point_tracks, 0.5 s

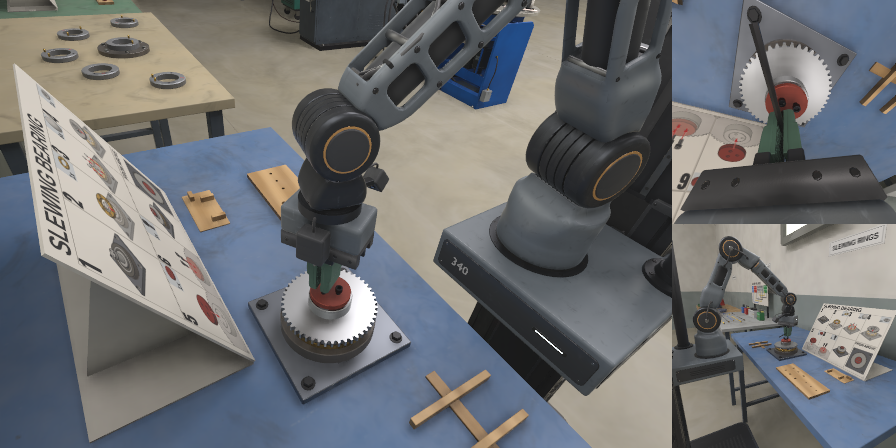R -14 63 506, -6 80 60, 90 30 -30, 5. Base. Camera 482, 8 -77 -63
0: (329.6, 192.4, 0.434)
1: (315.4, 270.0, 0.510)
2: (333.0, 276.7, 0.502)
base: (0.000, 0.000, 0.000)

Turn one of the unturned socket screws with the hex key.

0: (329.5, 191.1, 0.432)
1: (317.1, 269.7, 0.508)
2: (332.0, 275.0, 0.502)
